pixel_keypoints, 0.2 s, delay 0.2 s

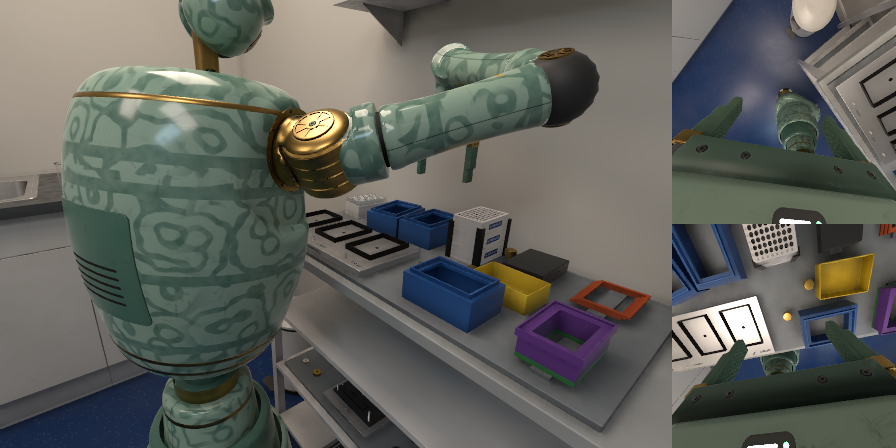R 234 -113 786, 0 95 32, 61 26 -75, 110. L -348 -191 1093, -1 94 33, 96 10 -25, 110. Base. Camera 400, 1 -94 -33

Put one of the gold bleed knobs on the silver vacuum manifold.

R608350504581430483626440529 L381344500404407500367403500 B500500500
